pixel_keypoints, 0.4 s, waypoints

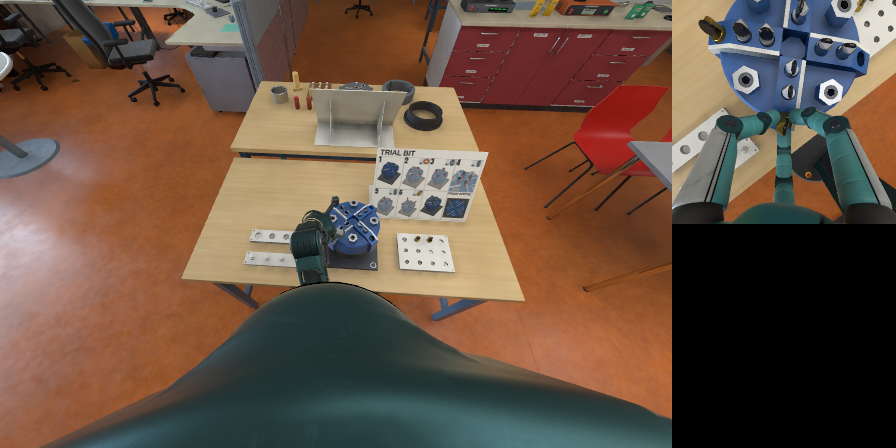R -14 37 741, 33 23 92, 36 86 -35, 13, tips 0 -14 152, 13 8 152, -13 8 152. Camera 845, 0 -53 -85

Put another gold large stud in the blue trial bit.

R480504500492507502498524498t500498500i501500500m499501500
